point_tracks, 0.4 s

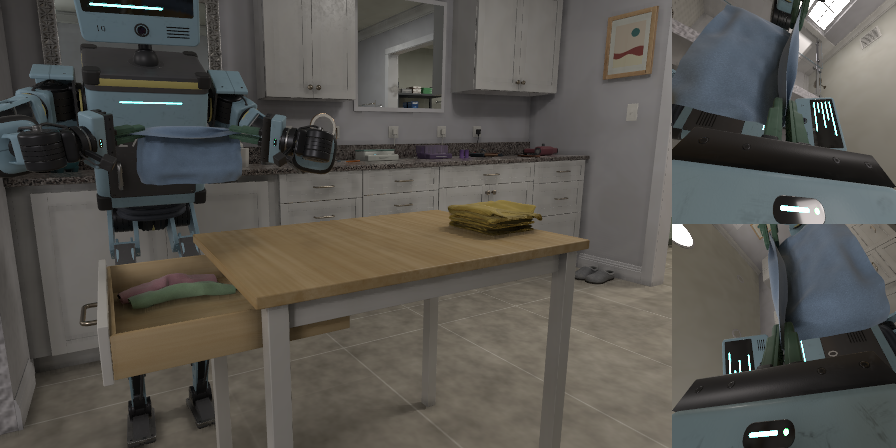R -446 -209 1018, 52 -33 79, -14 88 46, 4. L -249 -226 1114, -98 -17 2, 14 -87 -48, 7. Base. Camera 1017, -1 -98 -18
0: (86.3, 140.4, 0.923)
1: (136.7, 125.3, 1.012)
2: (137.4, 135.7, 1.024)
10: (281.7, 139.3, 1.111)
11: (234.1, 125.9, 1.107)
12: (233.7, 136.4, 1.120)
base: (0.000, 0.000, 0.000)

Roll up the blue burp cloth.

0: (85.0, 152.9, 0.939)
1: (134.7, 130.6, 1.016)
2: (134.9, 139.0, 1.031)
10: (278.3, 149.2, 1.128)
11: (232.3, 130.2, 1.112)
12: (231.3, 138.7, 1.129)
